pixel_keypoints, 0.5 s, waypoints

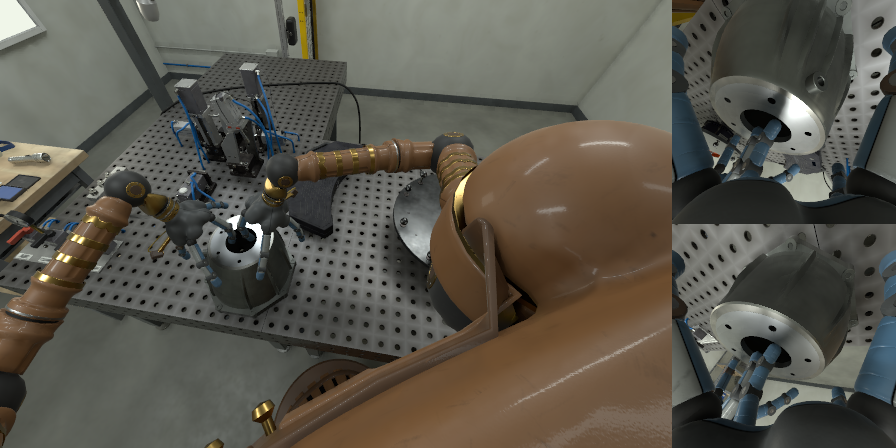R -244 42 792, -42 60 68, 19 80 -58, 195, tips 0 -141 159, 139 0 161, 0 139 161, -20 0 179. L -344 56 779, 42 47 78, -89 38 24, 141, tips 0 141 159, 140 0 161, 0 -20 179, -140 0 161. Camera 844, 0 -59 -81

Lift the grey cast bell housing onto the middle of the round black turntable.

R431499552427493550429575558t500500500i500500500m500500500r500500500 L367512555373549542414528564t500500500i500500500m500501501r500500500
